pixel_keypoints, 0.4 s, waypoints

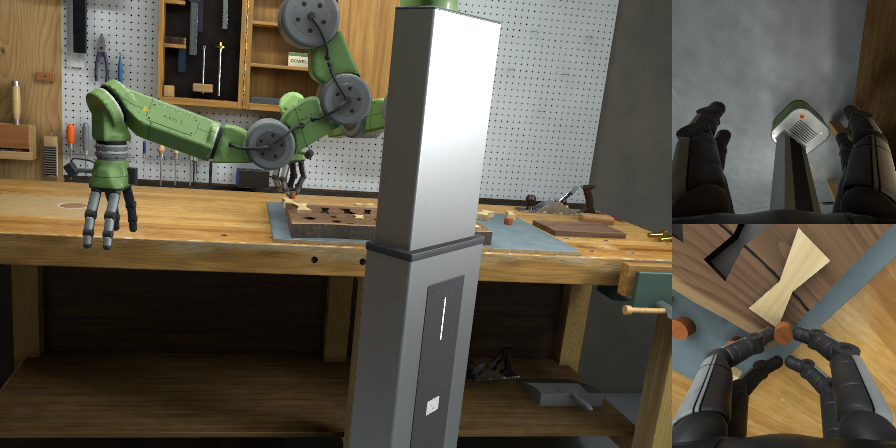R -148 -104 2014, -8 97 23, -63 12 -76, 17, tips 18 -17 146, 18 16 147, -18 8 144, -18 -9 145. L -445 19 1293, -7 97 21, 2 -21 98, 126, tips 18 74 147, 18 -74 147, -18 -74 147, -18 74 147. Base. Camera 1315, 8 -97 -22

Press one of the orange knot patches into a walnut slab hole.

R483399466483458463477458469t501505499i498492497m500500500r500500500 L277423500 B500500500
